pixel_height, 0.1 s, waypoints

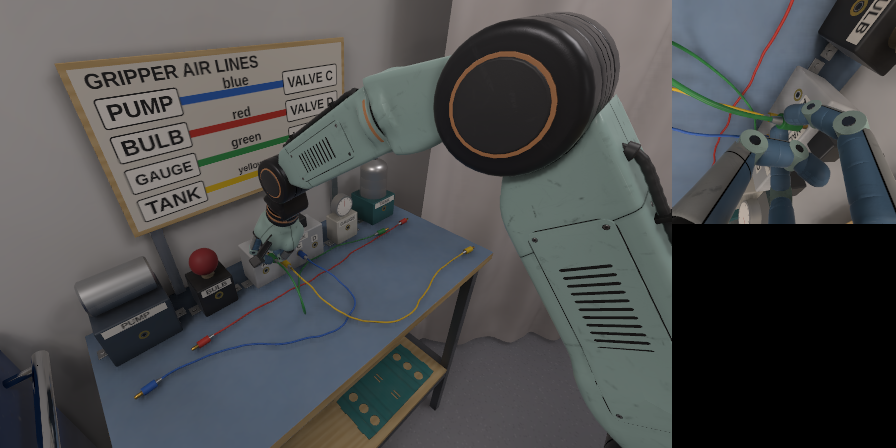R -147 448 543, -26 92 29, -61 -39 69, 19, tips 0 28 101, 12 2 142, -12 1 143. Base. Camera 564, -2 55 83, 100 3 0

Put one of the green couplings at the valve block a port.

R274259110500500500486t500500500i482498490m518499490 B500500500
